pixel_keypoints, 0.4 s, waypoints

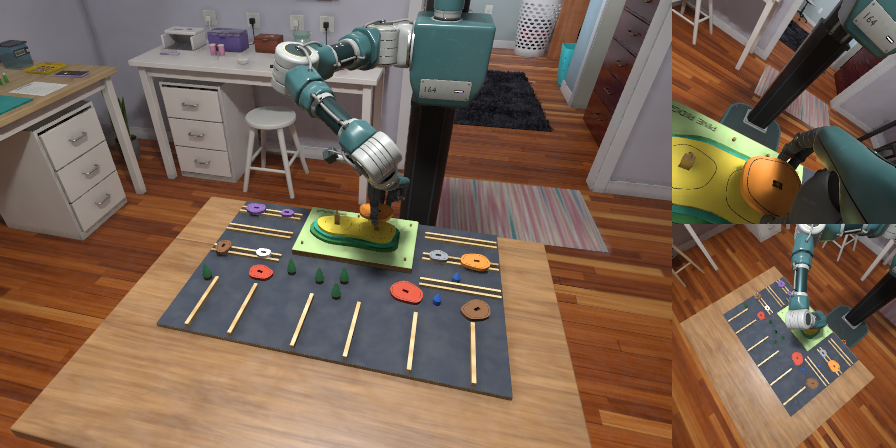R 102 -30 975, 0 79 61, 39 -56 73, 57, tips 15 11 124, 24 83 126, 6 83 125, -10 43 56, -22 41 51. Camera 667, 0 -80 -60

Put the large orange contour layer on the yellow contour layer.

R546412502538492507547470496t500513499i499493500m500493499r500500500l500500500
